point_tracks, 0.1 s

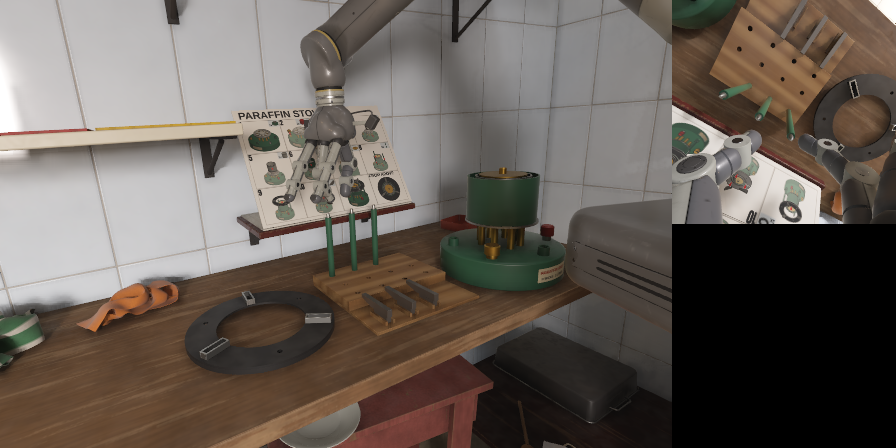R 1 -72 799, 7 96 26, -50 25 -83, 43, tips 0 -39 176, 30 125 157, 0 27 178, -30 124 157. Base. Camera 355, -6 -97 -25
0: (331.3, 132.4, 0.769)
1: (342.4, 187.1, 0.826)
2: (327.7, 192.4, 0.773)
3: (0.000, -0.039, 0.176)
4: (0.030, 0.125, 0.157)
5: (0.000, 0.027, 0.178)
6: (-0.030, 0.124, 0.157)
base: (0.000, 0.000, 0.000)

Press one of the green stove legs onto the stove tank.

0: (324.0, 136.5, 0.768)
1: (334.4, 191.3, 0.822)
2: (321.2, 196.2, 0.776)
3: (0.000, -0.037, 0.175)
5: (0.000, 0.023, 0.177)
6: (-0.030, 0.124, 0.158)
